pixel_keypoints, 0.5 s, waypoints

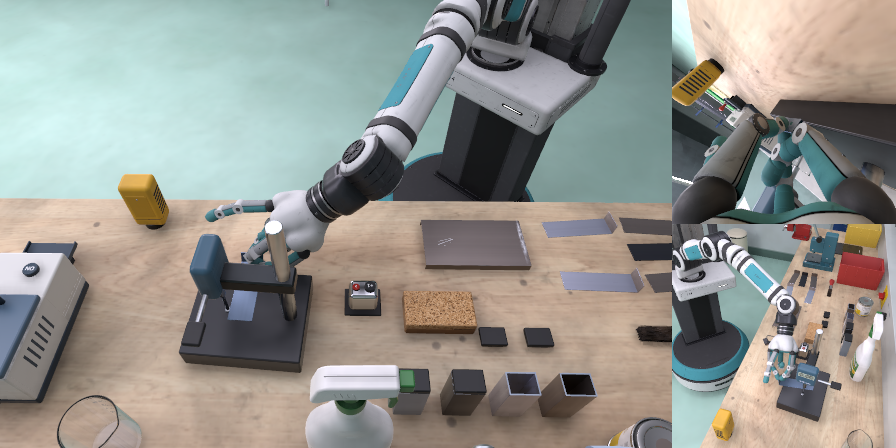R -133 49 760, -73 50 47, 3 71 -70, 0, tips 0 -4 145, -20 7 93, 7 9 146, -4 7 143, -86 -28 147. Camera 687, -1 -62 -78

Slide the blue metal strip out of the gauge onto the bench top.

R476409581430455581428467584t500517488i500500501m494493493r508488490l500500500
